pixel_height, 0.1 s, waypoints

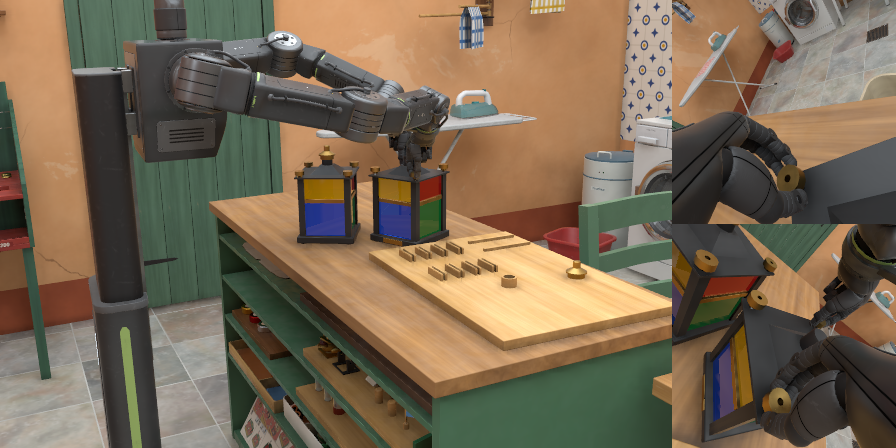R 183 377 1830, 1 100 -1, -15 2 99, 17, tips 14 24 104, 20 54 105, 5 54 105, -8 34 52, -17 33 47. L 170 377 2007, 0 100 0, -36 0 -93, 19, tips 13 -23 104, 19 -54 105, 5 -54 105, -8 -34 52, -18 -33 47. Base. Camera 572, -1 26 96, 100 3 0

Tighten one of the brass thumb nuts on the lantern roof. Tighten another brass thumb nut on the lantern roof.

R414173194502612500486t500512497i499494498m500495498r500500497l500500498 L403159195499612500484t500490498i500505499m500505499r500500497l500499497 B500500500
